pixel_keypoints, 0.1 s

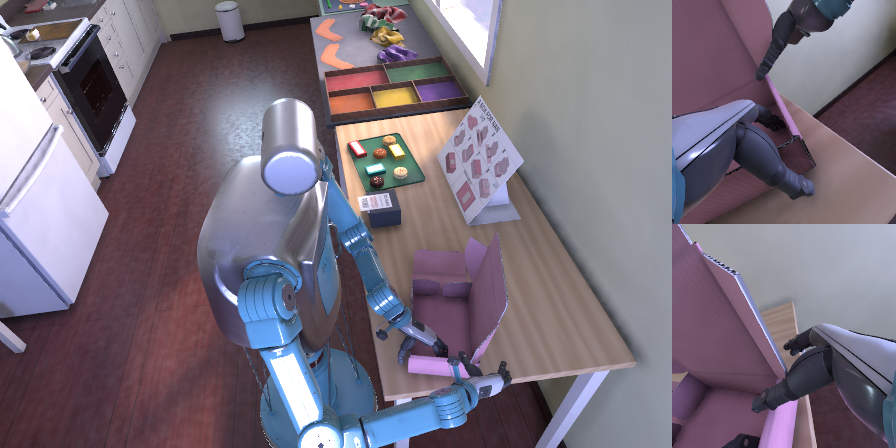R 367 351 1140, 12 -25 96, 98 20 -6, 91, tips 22 -1 126, 22 105 125, 4 106 126. L 232 375 1227, 4 89 45, -99 -2 13, 95, tips 17 7 123, 22 -99 126, 4 -106 125. Base. Camera 1166, -9 -71 -70

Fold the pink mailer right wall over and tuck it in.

R648741520619690519664709515t493488496i500500500m500500500 L585655505563703504600708508t500500500i506510503m495514502 B500500500
